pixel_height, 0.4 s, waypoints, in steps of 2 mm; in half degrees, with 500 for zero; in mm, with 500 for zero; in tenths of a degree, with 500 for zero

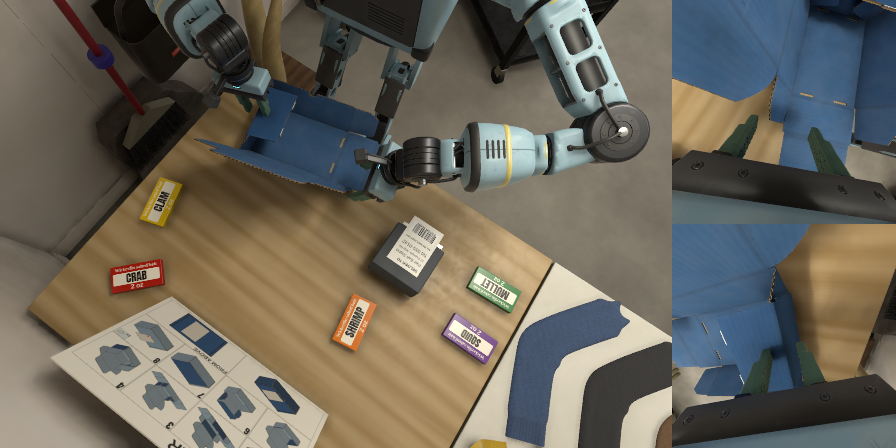R -142 871 528, 17 98 -6, -93 19 33, 35. L 94 886 360, -44 88 16, 34 1 94, 70. Base. Camera 1766, 4 96 28, 100 -4 0

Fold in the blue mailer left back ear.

R255108444501500501499 L350182424500500500500 B500500500
